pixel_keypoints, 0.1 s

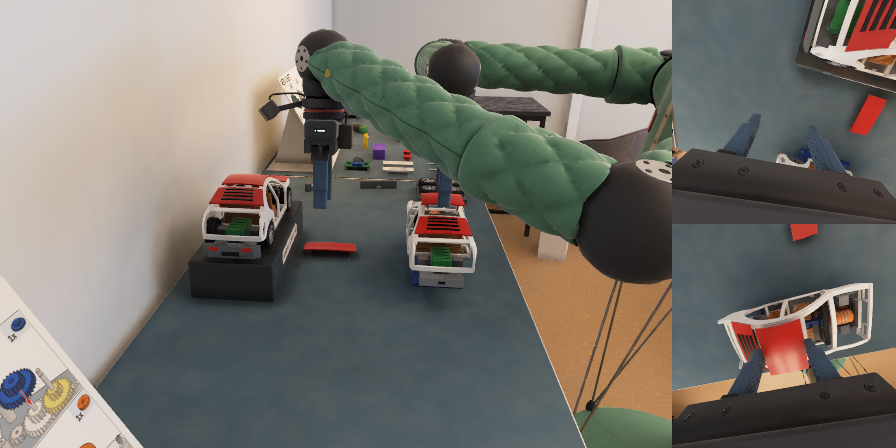R 187 -53 998, -1 93 37, 11 -37 92, 56. L -21 -43 900, -2 97 22, 8 -22 97, 64. Camera 1336, 1 -93 -38

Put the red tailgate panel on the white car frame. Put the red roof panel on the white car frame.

R611356502605466504604448499 L487343499488451499483466499
